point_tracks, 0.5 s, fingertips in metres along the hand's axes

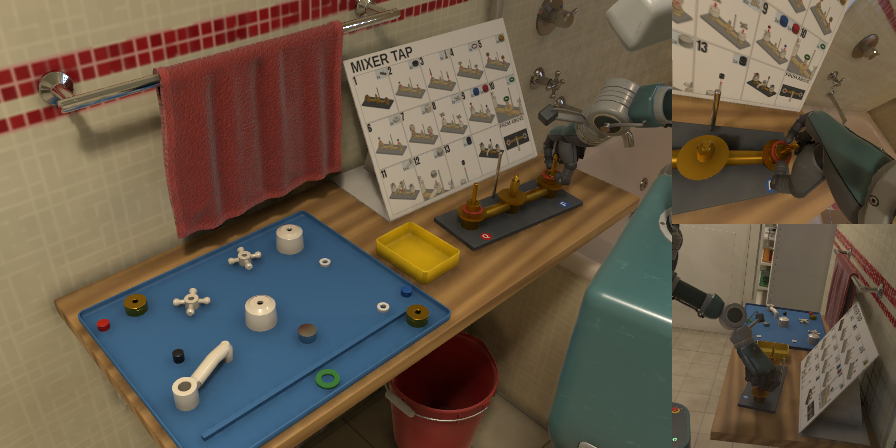R 416 -92 1264, -7 81 58, -7 -58 81, 17, tips 17 25 106, 17 69 108, 6 45 64, -10 42 57, -21 41 52. Base. Camera 698, 1 -82 -57
0: (569.7, 118.6, 1.195)
1: (555.6, 180.3, 1.249)
2: (549.1, 170.2, 1.279)
3 thumb: (0.017, 0.025, 0.106)
4 index: (0.017, 0.069, 0.108)
5 middle: (0.006, 0.045, 0.064)
6 ring: (-0.010, 0.042, 0.057)
7 little: (-0.021, 0.041, 0.052)
base: (0.000, 0.000, 0.000)

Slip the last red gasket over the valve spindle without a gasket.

0: (569.0, 121.8, 1.198)
1: (554.7, 182.7, 1.254)
2: (548.9, 173.5, 1.281)
3 thumb: (0.016, 0.026, 0.105)
4 index: (0.017, 0.065, 0.106)
6 ring: (-0.011, 0.043, 0.057)
